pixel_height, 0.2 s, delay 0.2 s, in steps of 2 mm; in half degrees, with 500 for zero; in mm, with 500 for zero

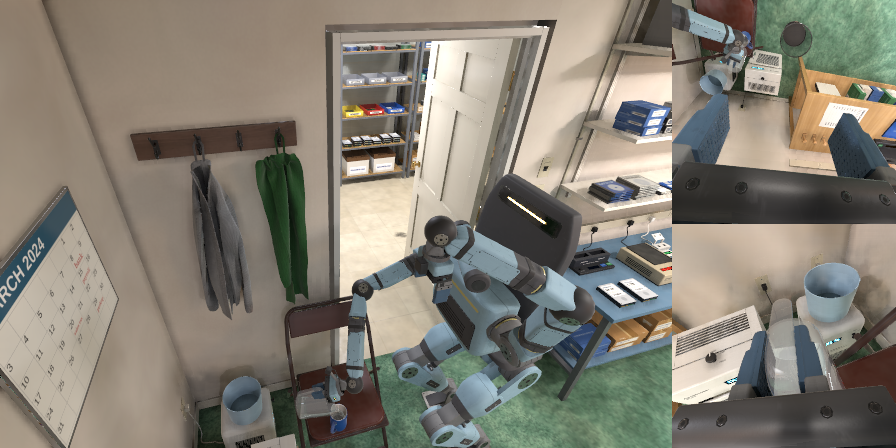R -91 1432 893, -95 32 0, 0 0 100, 22. L 252 656 716, 0 100 0, 26 0 -96, 94. Camera 2139, 0 54 84, 100 0 0

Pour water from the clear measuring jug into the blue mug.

R315391354500500501478 L430284742
